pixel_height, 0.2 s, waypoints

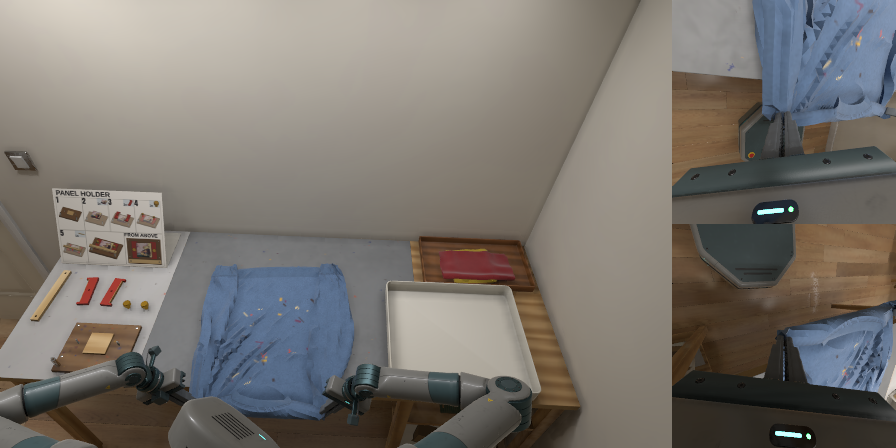R -12 1321 539, -44 90 6, -86 -44 27, 4. L -410 1320 556, 44 90 3, 88 -44 20, 4. Base. Camera 1349, 1 70 71, 100 -2 0

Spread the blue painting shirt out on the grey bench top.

R324410029500500500501 L192403029500500500499 B500500500
